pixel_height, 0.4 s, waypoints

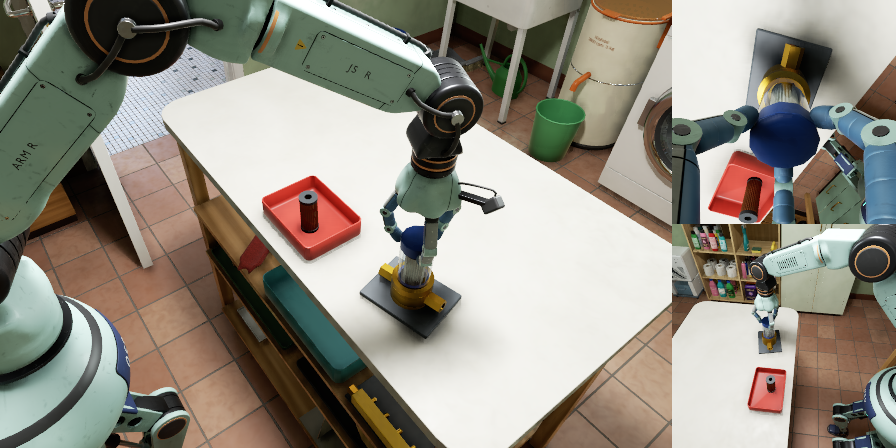R 125 576 534, -1 100 0, -84 -1 -54, 49, tips 0 -32 146, 28 17 146, -29 16 146. Camera 720, 0 71 70, 100 1 0

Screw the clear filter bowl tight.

R418240144500505500491t500499500i501500500m499500500
